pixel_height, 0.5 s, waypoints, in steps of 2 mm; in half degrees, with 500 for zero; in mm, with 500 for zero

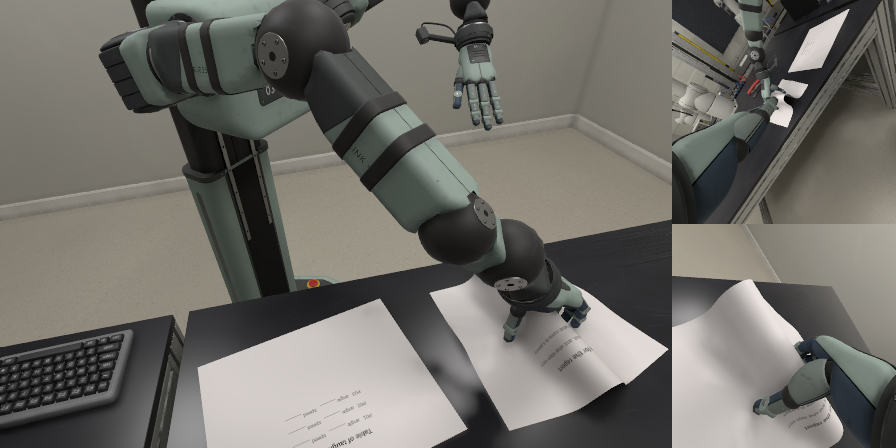R 230 446 334, -1 100 -1, 93 1 38, 71, tips 12 1 105, 17 82 106, 3 87 104, -10 89 102. L 218 289 688, 0 100 -1, -1 1 100, 24, tips 47 -87 62, 22 -121 81, 4 -126 89, -15 -122 82. Camera 1258, -5 60 80, 100 9 0

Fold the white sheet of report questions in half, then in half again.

R530326402501500500496t501499500i501498500m500495501r500489500 L467114484500500500501t500500500i500500500m500497496r500500500
